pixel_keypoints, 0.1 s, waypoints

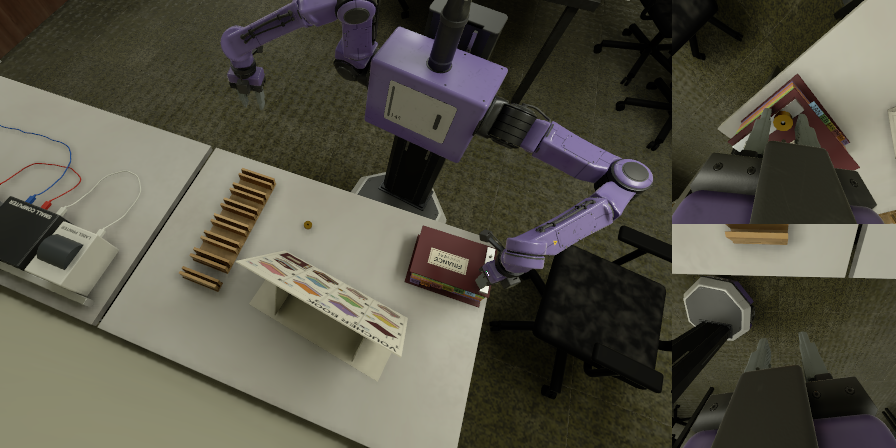R -258 -380 1124, -1 44 90, -99 -15 7, 42. L 417 155 985, -1 44 90, -95 29 -15, 36. Base. Camera 1048, 1 -44 -90

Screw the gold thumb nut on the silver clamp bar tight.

R409271500427320499408316500 L669561500647595493653569507 B499500500
